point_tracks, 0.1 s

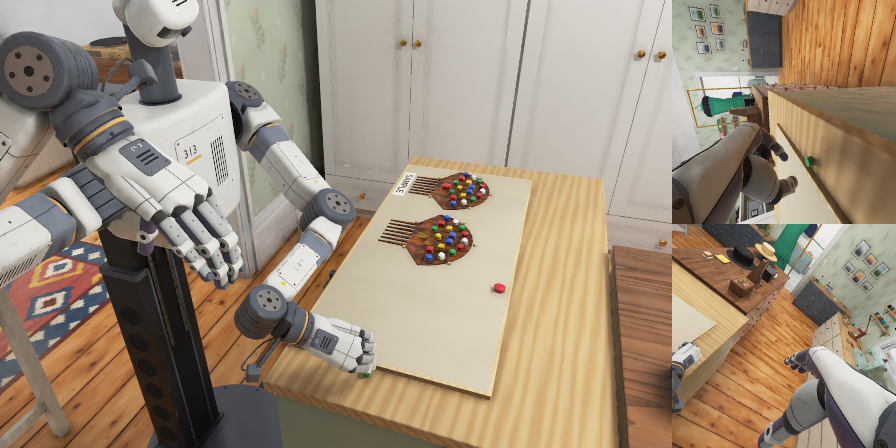R -161 34 568, 4 85 52, 92 17 -34, 96, tips 15 -12 123, 21 106 124, 4 106 125, -13 107 122, -28 104 102. L 49 244 956, 53 26 80, -74 -32 59, 13, tips 15 -27 124, 15 -67 126, 6 -43 74, -10 -40 66, -22 -39 60. Base. Camera 759, -4 -85 -52
0: (164.3, 152.7, 0.506)
1: (144.9, 244.7, 0.588)
2: (232.8, 264.5, 0.548)
3: (0.015, -0.012, 0.123)
4: (0.021, 0.106, 0.124)
5: (0.004, 0.106, 0.125)
6: (-0.013, 0.107, 0.122)
7: (-0.028, 0.104, 0.102)
10: (326.1, 351.7, 0.860)
11: (355.0, 351.6, 0.966)
12: (368.7, 360.1, 0.946)
13: (0.015, -0.027, 0.124)
14: (0.015, -0.067, 0.126)
15: (0.006, -0.043, 0.074)
16: (-0.010, -0.040, 0.066)
17: (-0.022, -0.039, 0.060)
base: (0.000, 0.000, 0.000)

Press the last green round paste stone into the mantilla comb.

0: (164.5, 152.7, 0.506)
1: (145.1, 244.6, 0.589)
2: (232.9, 264.4, 0.549)
10: (330.1, 353.4, 0.871)
11: (358.3, 353.1, 0.977)
12: (371.9, 361.6, 0.958)
14: (0.015, -0.067, 0.125)
17: (-0.021, -0.039, 0.060)
